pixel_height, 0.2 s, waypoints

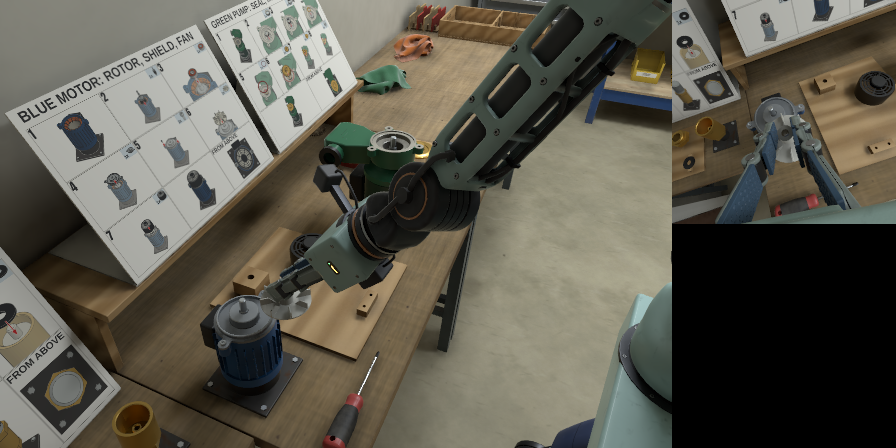R -69 499 518, -58 74 35, 51 -1 86, 21. Camera 719, 0 61 79, 100 1 0

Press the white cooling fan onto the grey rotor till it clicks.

R280289221499496501479
